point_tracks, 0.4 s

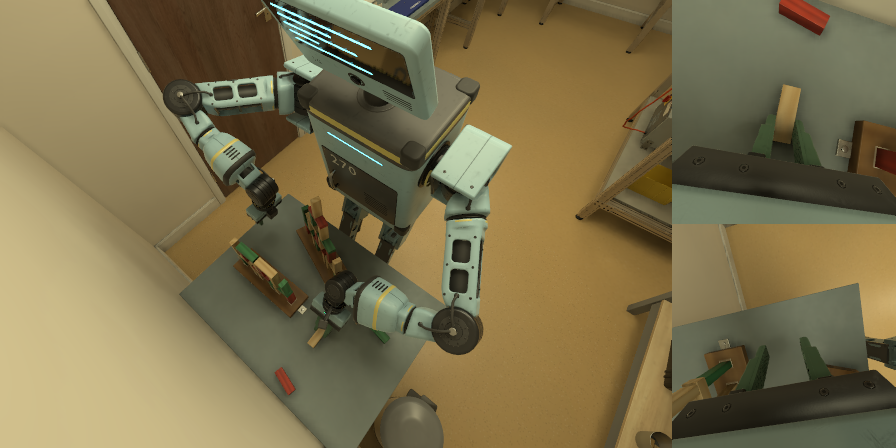R -243 -25 1057, -16 34 93, 64 -68 36, 44. L -44 332 955, -29 78 56, -79 -52 32, 24. Base. Camera 1009, -3 -50 -87
0: (263.0, 201.5, 0.946)
1: (258.2, 221.9, 1.045)
2: (271.5, 209.5, 1.069)
10: (331.6, 305.0, 0.887)
11: (315.5, 324.6, 0.962)
12: (326.4, 333.5, 0.948)
base: (0.000, 0.000, 0.000)

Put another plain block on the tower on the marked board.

10: (331.4, 302.0, 0.863)
11: (316.0, 323.3, 0.936)
12: (324.9, 330.5, 0.924)
